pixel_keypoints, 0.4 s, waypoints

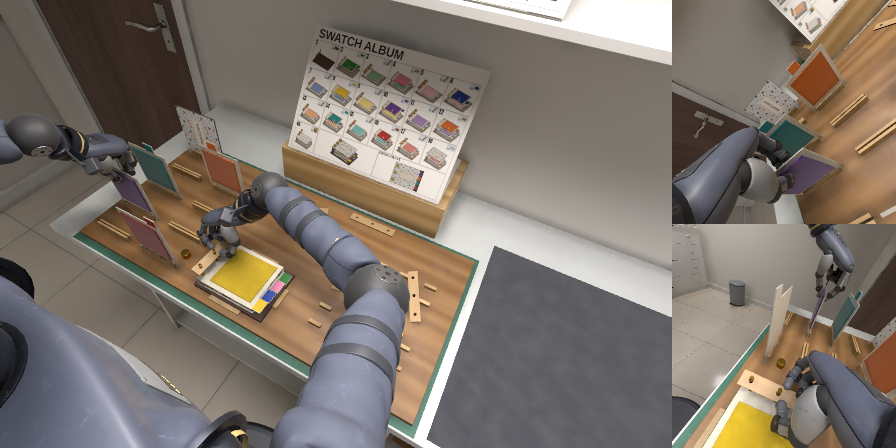R -265 64 841, -21 84 50, -87 -40 30, 8, tips 18 30 108, 18 59 107, 7 46 63, -10 43 56, -22 41 51. L -489 -109 865, -17 55 82, -49 67 -55, 3, tips 15 -38 124, 24 -56 126, 6 -56 125, -10 -40 64, -21 -39 58. Base. Camera 748, 3 -65 -76

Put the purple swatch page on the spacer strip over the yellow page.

R384472500385544501377539499t500500500i500500500m500500500r500499500l501500501 L270370500284431503290424498t502482494i498509497m499509497r500499496l501499497 B500500500
